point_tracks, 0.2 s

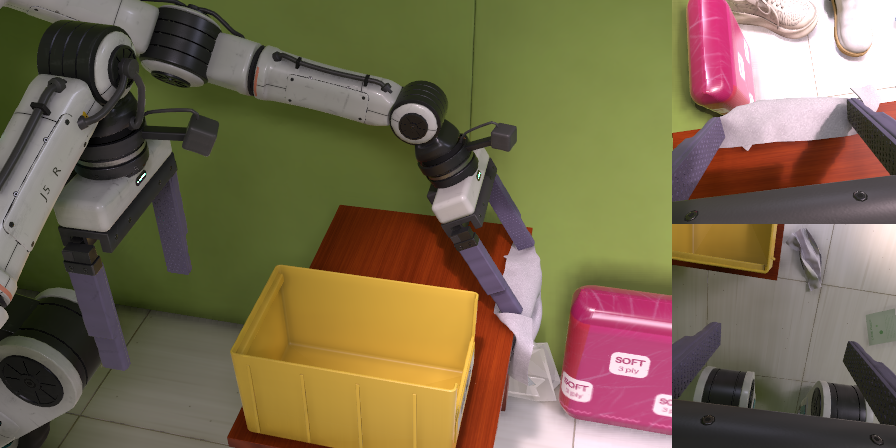R -182 79 845, 6 80 59, -28 58 -76, 128. L 236 62 1141, 53 76 38, -28 58 -76, 128. Camera 1107, -6 -80 -59
0: (122.1, 203.7, 0.774)
1: (179.0, 258.2, 0.902)
2: (111.1, 358.6, 0.789)
10: (472.4, 200.4, 1.095)
11: (508.3, 307.9, 1.085)
12: (522.3, 237.0, 1.198)

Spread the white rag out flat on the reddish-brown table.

0: (122.6, 204.0, 0.774)
1: (179.3, 258.5, 0.902)
2: (111.4, 358.8, 0.789)
10: (473.0, 203.4, 1.097)
11: (508.7, 310.7, 1.087)
12: (522.6, 239.6, 1.199)
